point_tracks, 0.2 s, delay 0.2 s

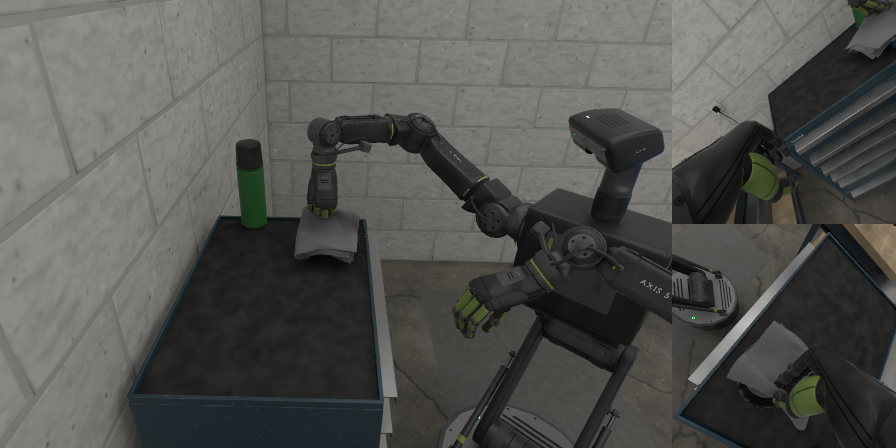R -17 -34 1190, -1 49 87, -1 87 -49, 3, tips 15 35 125, 21 53 126, 4 53 126, -12 47 122, -28 49 110. L 254 181 806, -19 85 49, 98 17 9, 28, tips 15 -25 125, 21 -68 126, 4 -68 125, -12 -69 122, -28 -71 109. Camera 673, 2 -87 -49
0: (328.5, 185.3, 1.085)
1: (328.7, 206.7, 1.195)
2: (328.5, 214.0, 1.184)
3: (0.015, 0.035, 0.125)
4: (0.021, 0.053, 0.126)
5: (0.004, 0.053, 0.126)
6: (-0.012, 0.047, 0.122)
7: (-0.028, 0.049, 0.110)
10: (499.4, 269.8, 0.748)
11: (487.3, 324.6, 0.808)
12: (462.2, 320.7, 0.804)
13: (0.015, -0.025, 0.125)
14: (0.021, -0.068, 0.126)
15: (0.004, -0.068, 0.125)
16: (-0.012, -0.069, 0.122)
17: (-0.028, -0.071, 0.109)

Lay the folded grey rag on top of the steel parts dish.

0: (328.7, 185.1, 1.122)
1: (328.8, 211.2, 1.225)
2: (328.7, 217.0, 1.213)
3: (0.017, 0.057, 0.117)
4: (0.020, 0.040, 0.122)
5: (0.004, 0.046, 0.123)
6: (-0.012, 0.046, 0.121)
7: (-0.027, 0.049, 0.110)
10: (499.6, 270.0, 0.747)
11: (487.5, 324.8, 0.808)
12: (462.4, 320.9, 0.803)
17: (-0.027, -0.070, 0.109)
